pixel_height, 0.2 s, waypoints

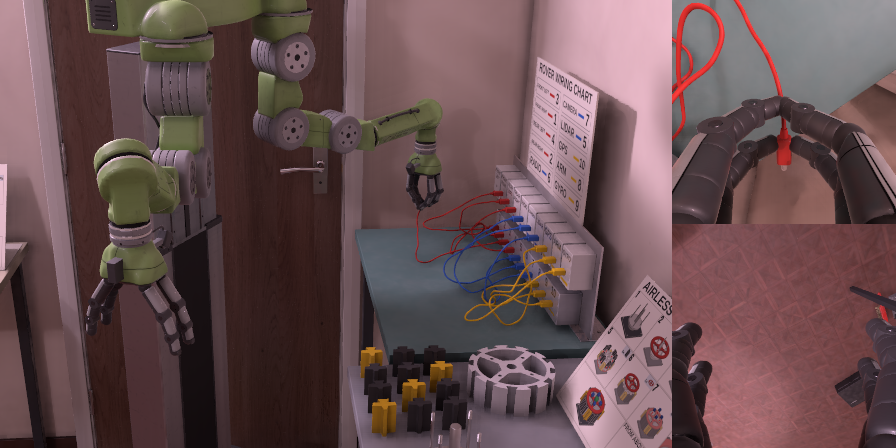R -290 621 1133, 0 100 0, 92 0 -38, 126, tips 18 -74 147, 18 74 147, -18 74 147, -18 -74 147. L 250 816 2241, 0 100 -1, -80 0 59, 0, tips 18 0 146, 18 -6 147, -18 -11 146, -18 12 145. Base. Camera 918, 0 37 93, 100 -1 0

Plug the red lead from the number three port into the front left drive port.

R138330297t500500500i500500500m500500500r500500500 L429198114500519500500t500471479i500542466m500540472r500461474 B500500500
